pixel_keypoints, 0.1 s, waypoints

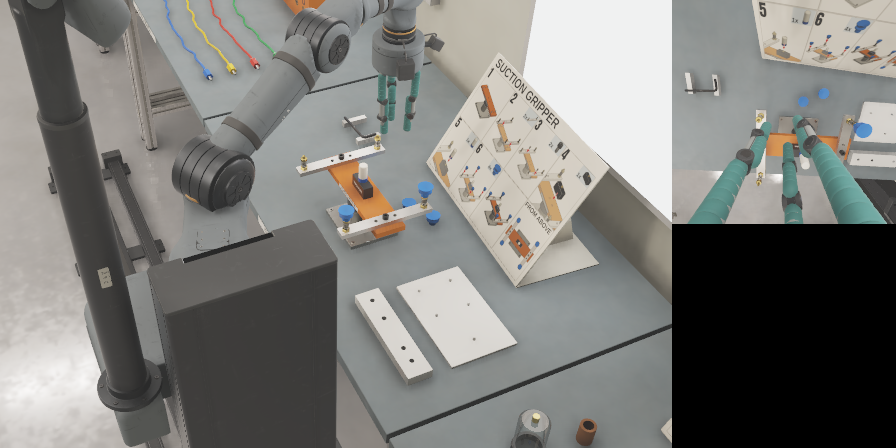R 119 -210 1815, 0 74 67, 94 22 -24, 40. Base. Camera 1273, 0 -74 -67

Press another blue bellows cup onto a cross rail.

R585337504569399507594415501 B500500500
